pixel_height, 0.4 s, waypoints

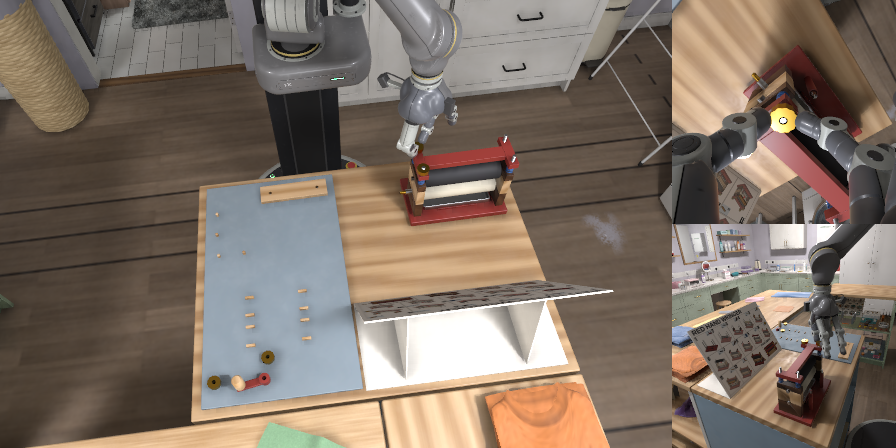R 146 851 761, 1 100 0, 58 0 82, 21, tips 0 -24 175, 30 102 173, 0 21 177, -30 102 173. Base. Camera 1055, -3 84 54, 100 4 0

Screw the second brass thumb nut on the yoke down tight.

R418142204501594500485t500514495i500493503m500481492r500493503 B500500500
